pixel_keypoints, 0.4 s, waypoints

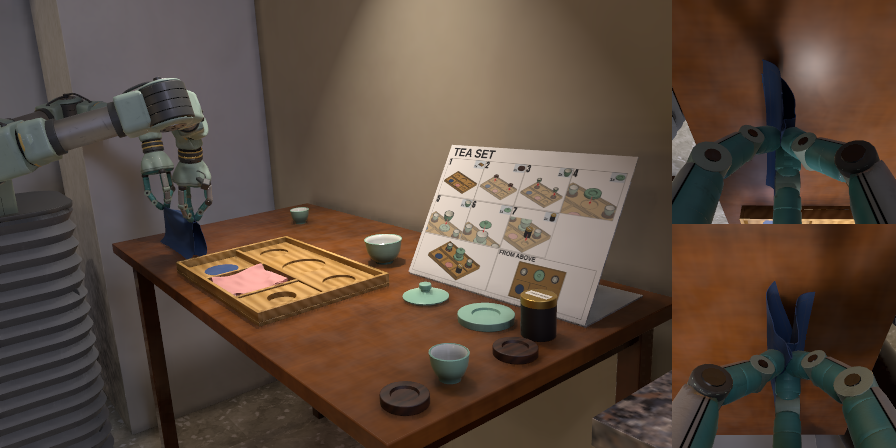R -366 -22 1561, -5 91 41, -100 -1 -8, 0, tips 0 -8 148, 6 6 148, -4 6 149. L -492 -58 1740, 19 98 7, 44 -15 88, 0, tips 0 6 147, 7 -6 148, -7 0 148. Base. Camera 442, -7 -97 -24

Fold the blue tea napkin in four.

R360418503366484503358484503t500511494i488491492m513489491 L323406503t500491495i487510492m514504492 B500500500
